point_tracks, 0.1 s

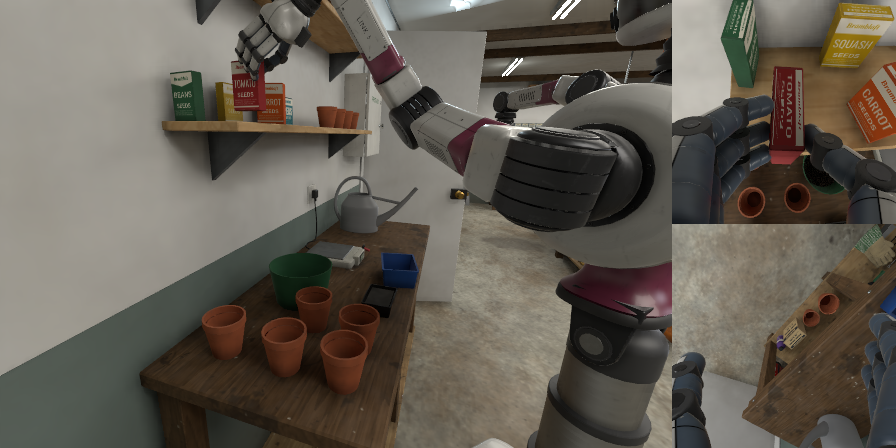R 607 -208 1183, -2 96 27, -90 11 -42, 126, tips 0 -75 145, 23 74 147, 0 74 147, -23 74 147. L -168 -331 664, -68 53 51, 45 -24 86, 20, tips 0 21 144, 23 -17 146, 0 -17 146, -23 -16 146. Camera 1378, 2 -96 -27
0: (501.7, 134.4, 1.151)
1: (509.5, 167.0, 1.214)
2: (483.0, 168.2, 1.152)
3: (0.000, -0.075, 0.145)
4: (0.023, 0.074, 0.147)
5: (0.000, 0.074, 0.147)
6: (-0.023, 0.074, 0.147)
10: (289.7, 16.6, 0.603)
11: (261.1, 67.4, 0.681)
12: (248.6, 63.9, 0.647)
13: (0.000, 0.021, 0.144)
14: (0.023, -0.017, 0.146)
15: (0.000, -0.017, 0.146)
16: (-0.023, -0.016, 0.146)

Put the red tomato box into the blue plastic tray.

0: (501.7, 134.3, 1.151)
1: (509.5, 166.9, 1.214)
2: (483.0, 168.2, 1.152)
10: (286.8, 10.8, 0.581)
11: (261.3, 64.4, 0.664)
12: (251.8, 62.3, 0.644)
13: (0.000, 0.005, 0.138)
14: (0.023, -0.008, 0.143)
15: (0.000, -0.008, 0.143)
16: (-0.023, -0.008, 0.143)
